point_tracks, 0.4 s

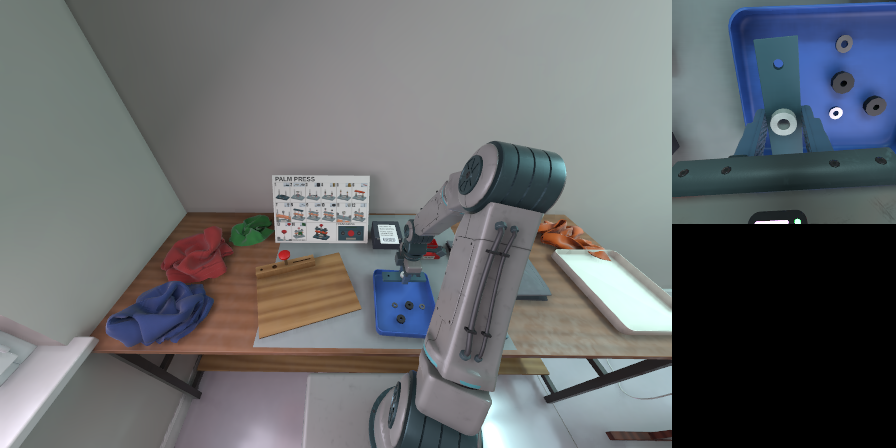R 244 186 805, 0 74 67, -1 67 -74, 36. Base. Head 0 42. Camera 1554, 0 -74 -67
0: (410.4, 253.1, 0.725)
1: (401.2, 268.5, 0.826)
2: (404.5, 281.5, 0.785)
base: (0.000, 0.000, 0.000)
head: (0.002, 0.734)

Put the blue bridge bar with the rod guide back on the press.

0: (419.3, 237.9, 0.671)
1: (409.5, 260.5, 0.759)
2: (410.9, 265.3, 0.744)
